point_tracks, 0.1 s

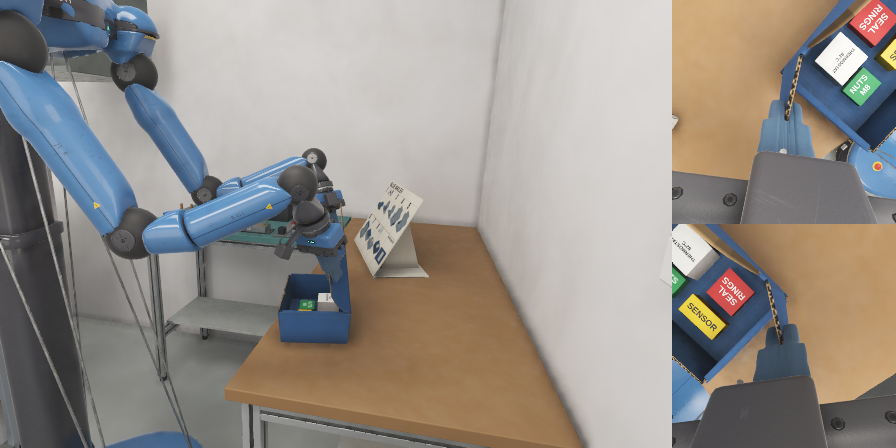R -4 106 870, 30 80 52, 82 7 -58, 2. L -2 31 1156, 28 96 -9, -85 21 -48, 2. Base. Camera 507, 3 -97 -25
0: (315.0, 228.1, 0.807)
1: (329.1, 271.7, 0.876)
2: (337.3, 273.2, 0.864)
10: (322.6, 193.9, 1.166)
11: (330.9, 234.7, 1.151)
12: (337.4, 233.1, 1.161)
base: (0.000, 0.000, 0.000)

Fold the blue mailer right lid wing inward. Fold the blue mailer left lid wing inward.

0: (310.8, 228.2, 0.814)
1: (327.6, 271.4, 0.881)
2: (334.4, 273.2, 0.868)
10: (319.2, 194.4, 1.159)
11: (329.4, 235.2, 1.147)
12: (335.0, 233.5, 1.159)
